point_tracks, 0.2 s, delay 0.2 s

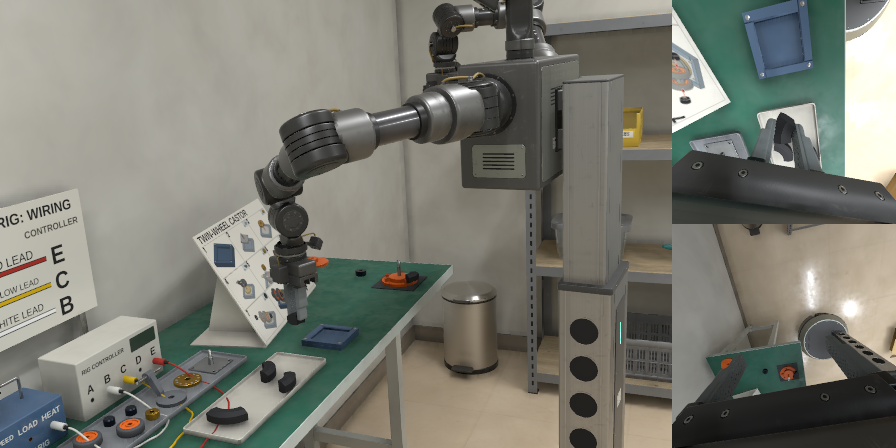R 349 -356 2165, 8 97 23, 92 2 -38, 110. L -84 189 1474, 8 97 23, 64 13 -76, 24. Base. Camera 631, -8 -97 -23
0: (443.9, 71.4, 2.137)
1: (425.4, 111.1, 2.190)
2: (465.9, 109.2, 2.140)
10: (290.9, 257.6, 1.446)
11: (302.3, 313.4, 1.457)
12: (290.0, 308.8, 1.490)
base: (0.000, 0.000, 0.000)

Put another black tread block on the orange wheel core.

0: (443.9, 71.5, 2.137)
1: (425.4, 111.2, 2.190)
2: (465.9, 109.3, 2.140)
10: (314.0, 242.8, 1.543)
11: (321.7, 293.9, 1.564)
12: (315.2, 292.5, 1.577)
